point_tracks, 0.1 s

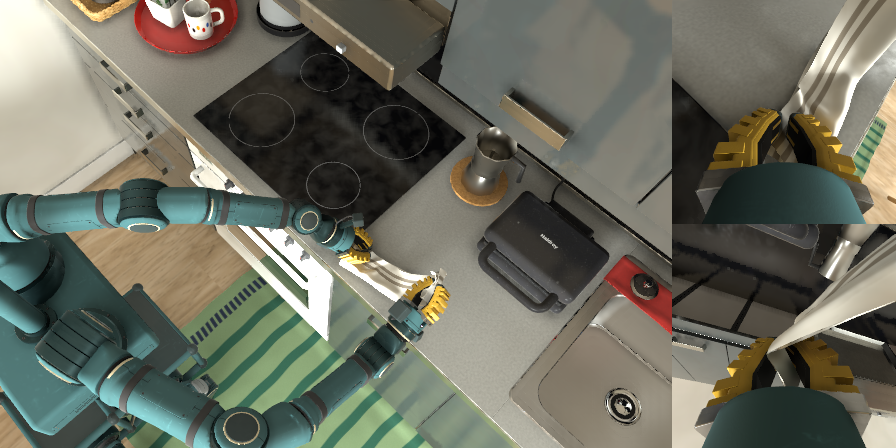R 212 135 1246, 68 -73 3, -54 -47 70, 4. L 68 64 1432, 73 42 54, -17 88 -45, 8. Camera 2226, 3 -45 -89
0: (397.5, 329.5, 1.243)
1: (439.9, 290.5, 1.238)
2: (432.4, 284.2, 1.255)
10: (326.4, 229.3, 1.367)
11: (362.5, 254.9, 1.426)
12: (364.2, 244.5, 1.438)

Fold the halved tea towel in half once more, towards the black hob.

0: (404.6, 334.6, 1.242)
1: (446.5, 294.9, 1.238)
2: (438.3, 288.5, 1.257)
10: (326.5, 229.3, 1.368)
11: (362.5, 254.9, 1.426)
12: (364.2, 244.5, 1.438)
